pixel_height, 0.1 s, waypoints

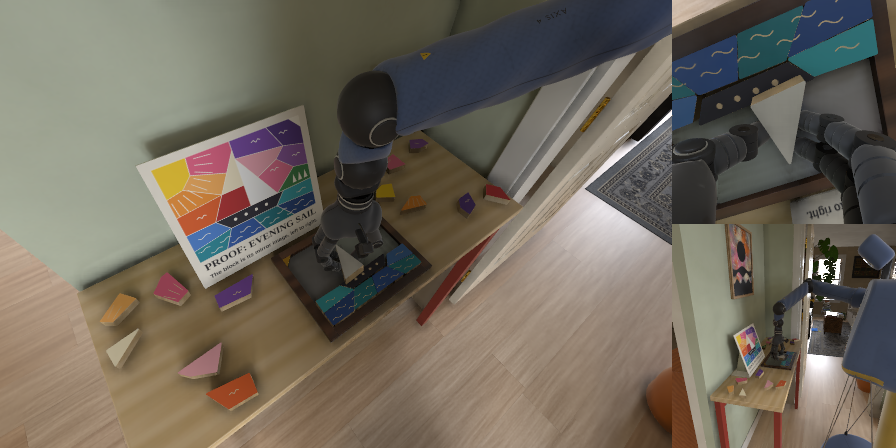R 58 595 365, 0 100 -1, -97 0 -23, 23, tips 0 -24 176, 15 21 178, -15 21 178. Base. Camera 629, 5 80 60, 100 -7 0

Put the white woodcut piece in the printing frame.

R345257034500502500496t500503499i500498500m500501500
